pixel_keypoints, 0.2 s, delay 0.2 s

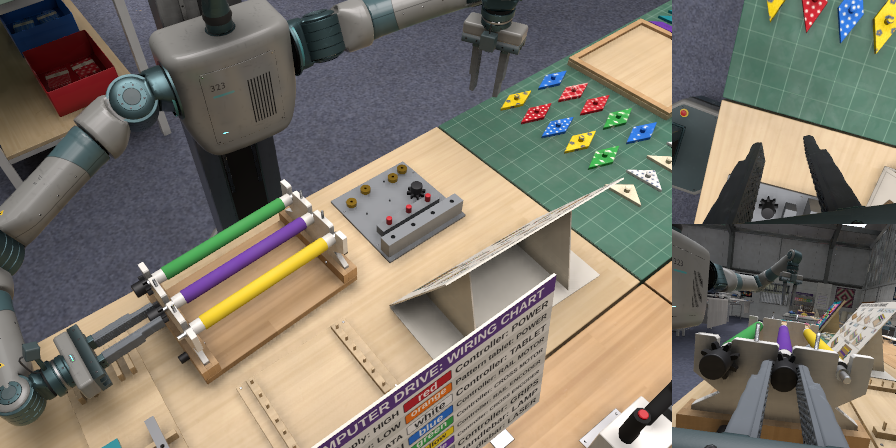R -348 177 1095, 78 -50 37, 62 58 -53, 28. L 350 -321 1354, 6 64 76, 86 36 -37, 45. Base. Camera 1902, -6 -65 -76

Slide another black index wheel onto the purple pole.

R262688503319628496323639510 L655227500 B500500500
